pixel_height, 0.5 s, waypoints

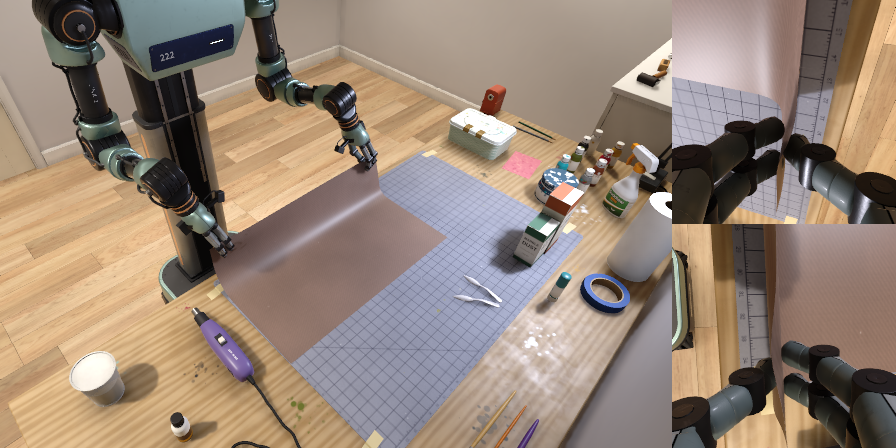R -246 794 726, 39 92 4, 67 -26 -69, 0, tips 0 -9 147, 12 6 148, -12 6 149. L 124 794 1092, 39 92 4, -67 26 69, 0, tips 0 8 147, 12 -8 148, -12 -7 148. Camera 916, 3 70 72, 100 -4 0

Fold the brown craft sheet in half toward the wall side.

R233242183510499509500t500507497i500494497m500492497 L382154183510499509501t500492497i500506498m500505498
